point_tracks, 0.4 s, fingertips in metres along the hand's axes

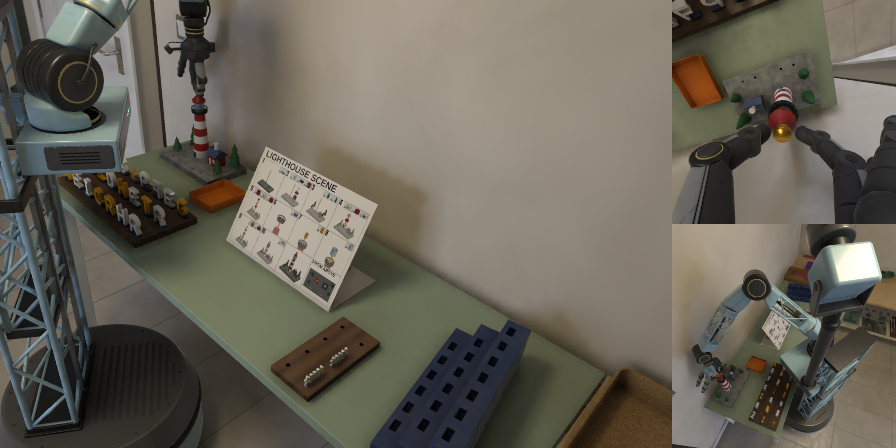R -477 -470 1913, -8 84 54, -44 -51 74, 32, tips 0 -30 176, 30 125 157, 0 25 177, -30 124 158. Base. Camera 951, 8 -84 -54
0: (194.9, 51.8, 1.849)
1: (198.8, 89.3, 1.894)
2: (194.9, 84.3, 1.932)
3 thumb: (0.000, -0.030, 0.176)
4 index: (0.030, 0.125, 0.157)
5 middle: (0.000, 0.025, 0.177)
6 ring: (-0.030, 0.124, 0.158)
base: (0.000, 0.000, 0.000)

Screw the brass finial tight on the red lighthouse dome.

0: (194.9, 51.9, 1.847)
1: (201.9, 88.2, 1.904)
2: (191.8, 85.5, 1.919)
3 thumb: (0.000, -0.024, 0.176)
4 index: (0.030, 0.124, 0.156)
5 middle: (0.000, 0.020, 0.178)
6 ring: (-0.030, 0.125, 0.157)
